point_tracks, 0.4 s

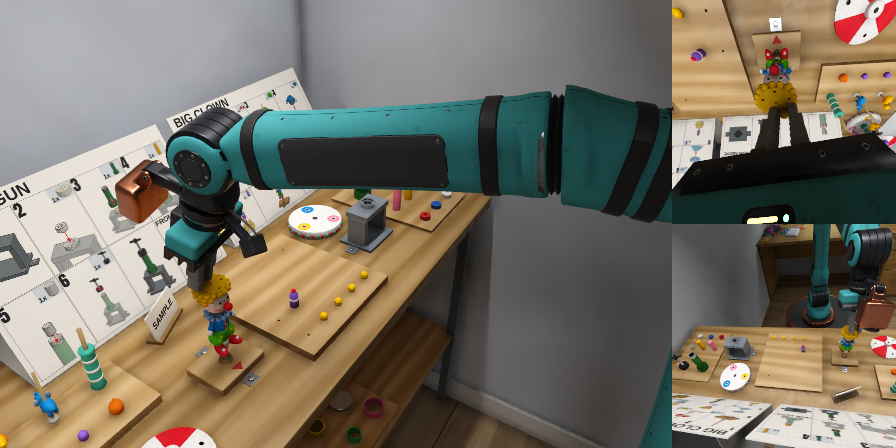R -196 76 767, -23 72 65, -41 54 -74, 14. Camera 645, -1 -84 -54
0: (205.5, 215.1, 0.689)
1: (206.1, 268.8, 0.779)
2: (192.0, 283.2, 0.754)

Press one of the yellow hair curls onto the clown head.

0: (204.8, 212.9, 0.687)
1: (205.3, 267.2, 0.777)
2: (191.7, 281.1, 0.753)
